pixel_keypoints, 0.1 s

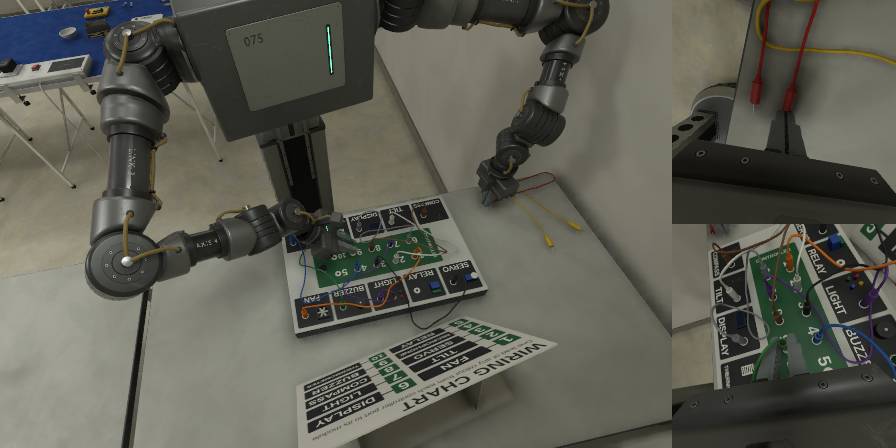R 39 56 874, 72 32 61, 12 82 -57, 11. L 436 -66 1005, 6 57 82, 33 76 -56, 2. Base. Camera 831, -6 -57 -82

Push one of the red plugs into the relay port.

R479513508514529504515539511 L662422500650467503647463498 B500500500
